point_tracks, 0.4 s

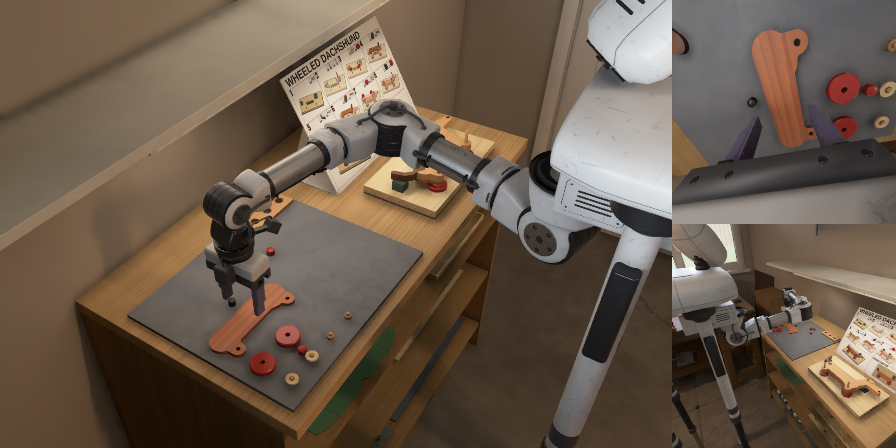R -173 141 1227, 2 77 64, 84 34 -43, 66. Base. Camera 956, -1 -77 -64
0: (234.8, 251.3, 1.150)
1: (224.5, 290.1, 1.245)
2: (260.2, 308.2, 1.208)
base: (0.000, 0.000, 0.000)

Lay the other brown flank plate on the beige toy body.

0: (235.4, 258.1, 1.158)
1: (224.8, 296.1, 1.253)
2: (260.3, 314.5, 1.216)
